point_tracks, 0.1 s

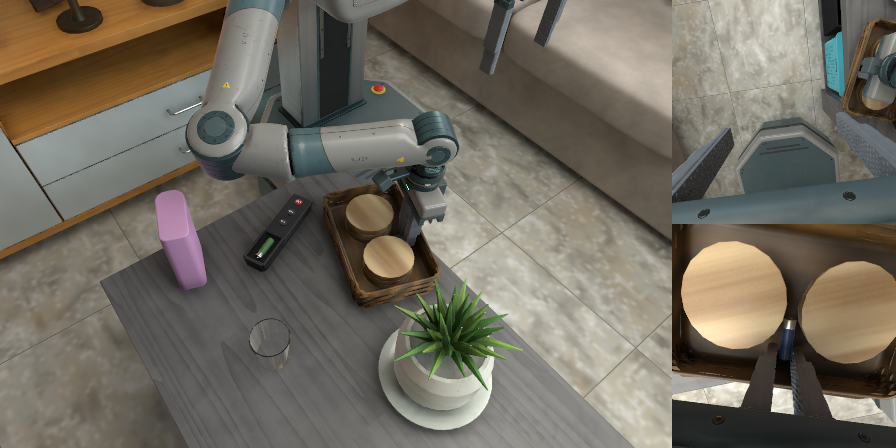R 140 24 1019, -6 62 79, -28 -77 58, 17. L 307 -295 868, -1 61 79, -80 47 -37, 128. Camera 836, 1 -61 -79
0: (416.2, 195.3, 0.925)
1: (408.5, 242.2, 1.008)
2: (401.8, 227.6, 1.030)
10: (538.3, -19.5, 0.773)
11: (485.0, 65.2, 0.840)
12: (543.3, 35.5, 0.895)

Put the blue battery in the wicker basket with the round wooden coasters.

0: (416.2, 195.4, 0.925)
1: (409.4, 244.2, 1.005)
2: (400.9, 225.8, 1.032)
10: (538.3, -19.5, 0.773)
11: (485.0, 65.2, 0.840)
12: (543.3, 35.6, 0.895)
